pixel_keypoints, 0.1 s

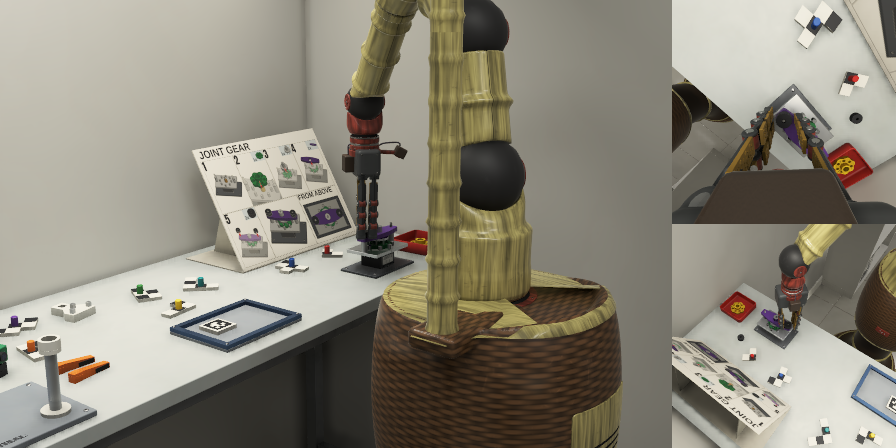R 62 7 1957, 0 97 25, -21 -24 95, 34. Camera 599, -1 -97 -25

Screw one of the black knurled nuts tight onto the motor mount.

R527424500532506507522502494
